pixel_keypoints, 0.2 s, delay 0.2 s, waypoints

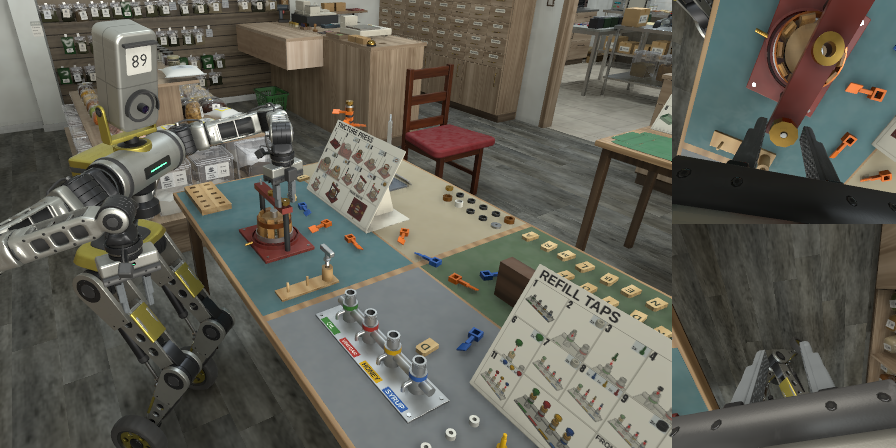R -418 165 1022, 0 88 48, -82 27 -51, 38. L -152 -69 1444, 0 88 48, 72 -33 61, 41. Base. Camera 817, 0 -88 -48

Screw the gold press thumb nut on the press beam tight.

R291543500 L446408500449457506447470494
